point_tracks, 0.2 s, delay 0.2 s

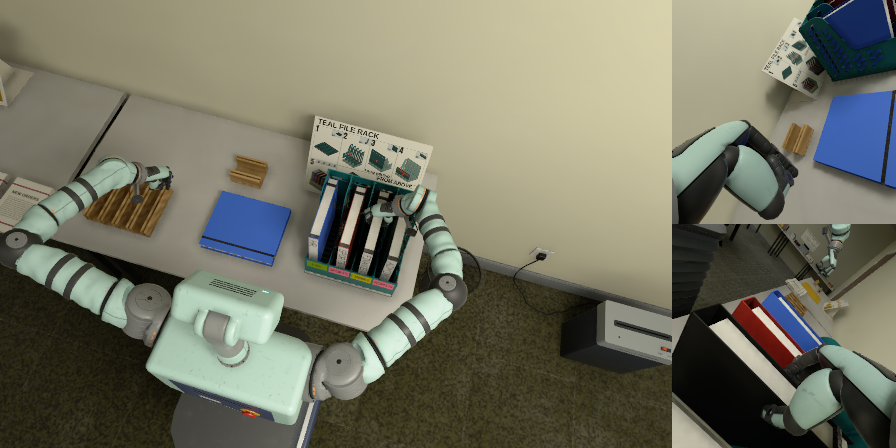R 127 -4 1406, -6 43 90, -96 -28 6, 26, tips 14 22 104, 18 60 105, 4 61 104. L -510 -111 1368, -5 43 90, -72 61 -33, 0, tips 17 -37 68, 15 -40 104, 6 -37 62. Base. Camera 1523, 5 -43 -90
0: (382.3, 203.6, 1.298)
1: (383.3, 223.7, 1.405)
2: (368.9, 219.6, 1.407)
3: (0.014, 0.022, 0.104)
4: (0.018, 0.060, 0.105)
5: (0.004, 0.061, 0.104)
10: (153.7, 164.3, 1.260)
11: (163.2, 188.1, 1.365)
12: (168.8, 184.3, 1.371)
13: (0.017, -0.037, 0.068)
14: (0.015, -0.040, 0.104)
15: (0.006, -0.037, 0.062)
base: (0.000, 0.000, 0.000)

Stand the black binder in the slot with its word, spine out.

0: (381.7, 204.6, 1.304)
1: (380.6, 224.0, 1.411)
2: (370.7, 221.1, 1.413)
3: (0.015, 0.046, 0.094)
4: (0.017, 0.044, 0.100)
5: (0.004, 0.052, 0.102)
10: (153.6, 164.4, 1.260)
11: (163.1, 188.2, 1.365)
12: (168.7, 184.3, 1.371)
14: (0.014, -0.041, 0.105)
